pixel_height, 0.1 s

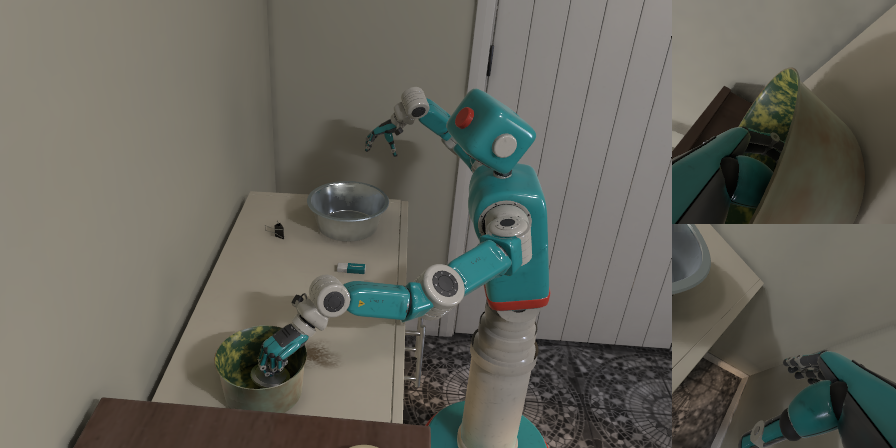R 122 704 1529, 0 100 0, -90 0 44, 63, tips 10 -8 81, 14 69 82, 3 70 83, -8 70 80, -19 69 68. L -104 779 803, -18 98 -11, 83 21 52, 5, tips 11 -21 81, 17 -38 82, 5 -35 81, -7 -28 37, -15 -27 33. Camera 812, 0 52 86, 100 -1 0

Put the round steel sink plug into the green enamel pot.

R380150108 L272369033500500500507t500504500i500495500m501496500r500500500l500500500
